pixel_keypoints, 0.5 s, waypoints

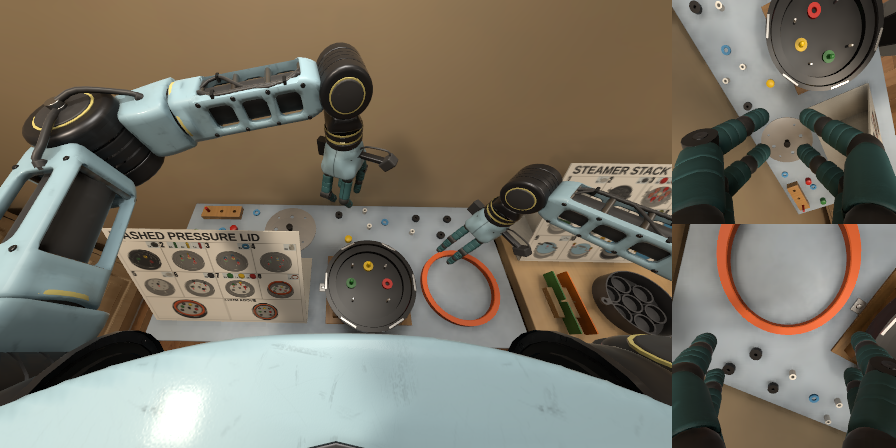R 335 49 579, 0 49 87, -88 42 -23, 112, tips 19 -66 131, 19 66 131, -19 66 131, -19 -66 131. L 19 -67 476, 5 52 85, -44 78 -45, 25, tips 19 21 131, 19 -20 131, -19 -21 131, -19 20 131. Base. Head 0 60. Camera 682, 0 -49 -87

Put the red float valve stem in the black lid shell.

R656491500646510500608544500t500500500i500500500m500500500r500500500 L423398687435462657440444648t500500500i500500500m500499500r500501500 B500500500
